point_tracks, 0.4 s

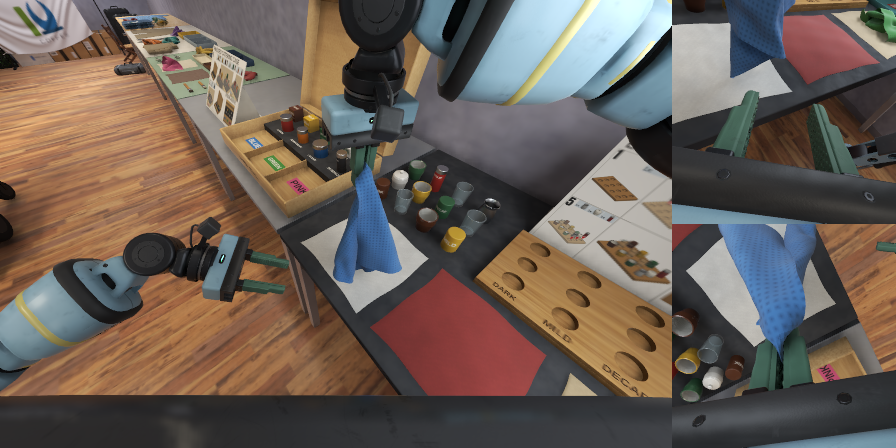R 39 -76 364, -2 62 78, -95 22 -20, 3. L -109 101 438, 93 24 27, 0 75 -66, 44. Base. Head 0 49. Camera 1320, 0 -66 -75
0: (369.3, 98.2, 0.270)
1: (365.6, 175.0, 0.366)
2: (352.6, 177.6, 0.362)
10: (213.2, 263.2, 0.405)
11: (276.7, 290.3, 0.417)
12: (282.0, 260.7, 0.459)
base: (0.000, 0.000, 0.000)
head: (0.002, 0.851)

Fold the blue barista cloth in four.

0: (368.8, 98.0, 0.269)
1: (364.5, 175.1, 0.365)
2: (353.0, 177.4, 0.361)
10: (213.3, 263.5, 0.406)
11: (276.7, 290.7, 0.417)
12: (282.1, 261.0, 0.459)
